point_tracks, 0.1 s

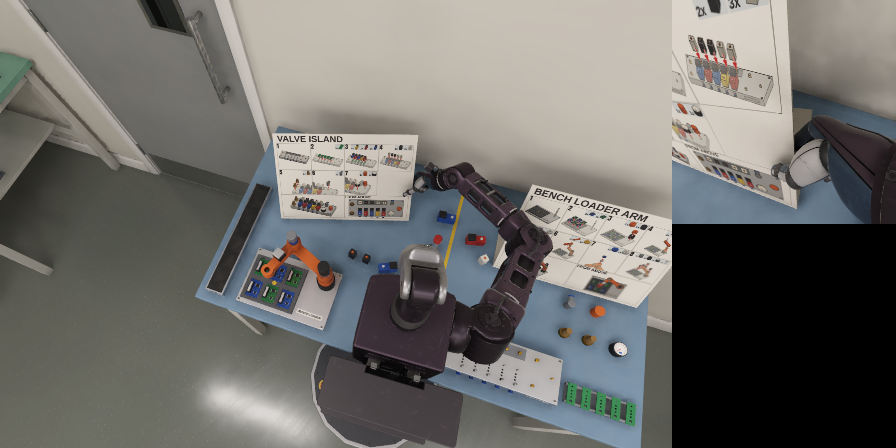R 217 -100 1309, -70 56 45, 4 -59 81, 0, tips 12 31 104, 18 41 105, 5 41 105, -8 35 48, -18 35 43. Base. Camera 2076, -3 -41 -91
0: (435.1, 167.3, 1.256)
1: (404.7, 192.9, 1.301)
2: (404.1, 189.5, 1.317)
3: (0.012, 0.031, 0.104)
4: (0.018, 0.041, 0.105)
5: (0.005, 0.041, 0.105)
6: (-0.008, 0.035, 0.048)
7: (-0.018, 0.035, 0.043)
base: (0.000, 0.000, 0.000)

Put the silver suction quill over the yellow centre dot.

0: (434.7, 169.3, 1.254)
1: (404.0, 194.5, 1.299)
2: (403.5, 191.1, 1.315)
3: (0.016, 0.055, 0.092)
4: (0.016, 0.029, 0.100)
5: (0.004, 0.030, 0.098)
6: (-0.008, 0.035, 0.047)
